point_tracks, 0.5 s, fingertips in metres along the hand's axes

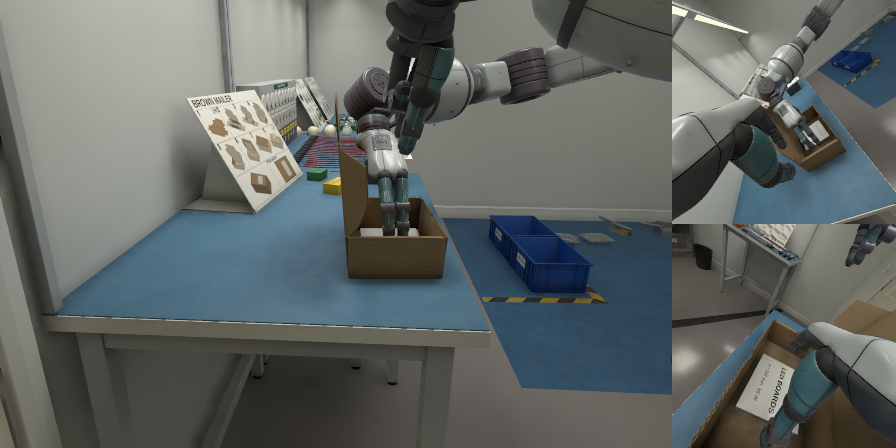R 106 -6 855, 9 94 32, -1 32 -95, 119, tips 21 -21 148, 30 137 150, 6 137 151. L 87 -118 579, -13 85 51, 1 51 -86, 16, tips 22 -33 153, 23 -84 155, 8 -54 93. Base. Camera 332, 0 -95 -32
0: (388.7, 156.3, 0.817)
1: (388.0, 209.0, 0.921)
2: (396.2, 232.7, 0.789)
3 thumb: (0.021, -0.021, 0.148)
4 index: (0.030, 0.137, 0.150)
5 middle: (0.006, 0.137, 0.151)
10: (425.1, 28.4, 0.518)
11: (405.7, 134.7, 0.564)
12: (401.9, 125.1, 0.595)
13 thumb: (0.022, -0.033, 0.153)
14 index: (0.023, -0.084, 0.155)
15 middle: (0.008, -0.054, 0.093)
base: (0.000, 0.000, 0.000)

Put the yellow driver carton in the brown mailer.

0: (393.0, 126.5, 0.824)
1: (395.0, 182.1, 0.928)
2: (397.7, 201.3, 0.797)
3 thumb: (0.021, -0.018, 0.149)
4 index: (0.030, 0.134, 0.151)
5 middle: (0.006, 0.136, 0.151)
10: (424.8, 28.4, 0.518)
11: (405.5, 134.8, 0.564)
12: (401.6, 125.1, 0.595)
15 middle: (0.008, -0.055, 0.093)
